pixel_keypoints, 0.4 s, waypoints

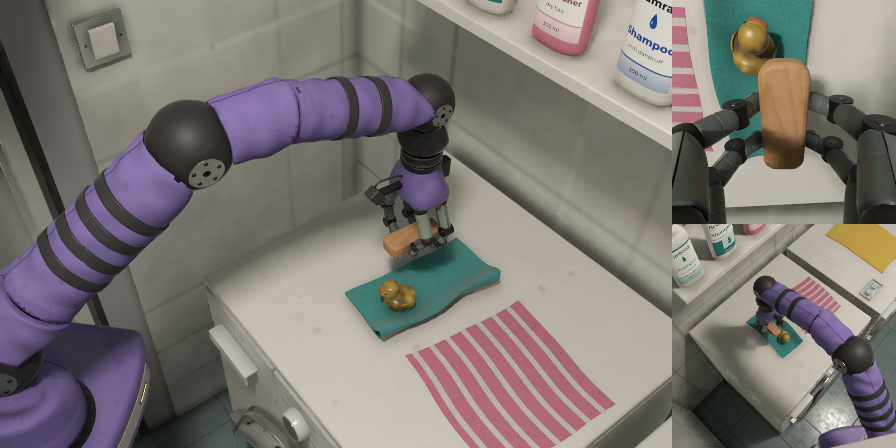R 122 17 1156, 1 71 70, -55 -58 60, 31, tips 19 -23 146, 18 24 146, -18 23 146, -18 -24 146. Camera 941, -2 -71 -71

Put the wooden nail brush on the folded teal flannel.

R618455537618546539604527530t500514495i500481494m500482493r500519493
